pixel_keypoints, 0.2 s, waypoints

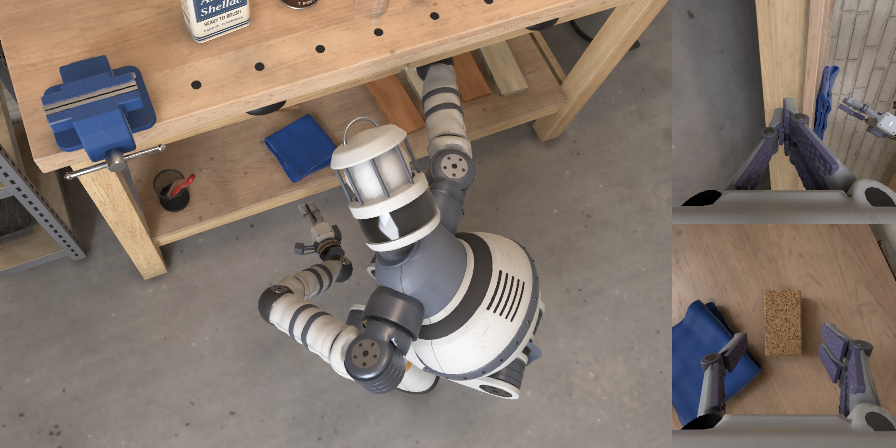R -120 -384 1841, -49 30 82, 5 -93 37, 88. L -79 -44 1834, -38 -69 61, -5 -65 -76, 0. Camera 1664, 8 -37 -93

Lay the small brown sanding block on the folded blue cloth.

R476262500455318500458269500 L487520500470471500471479500
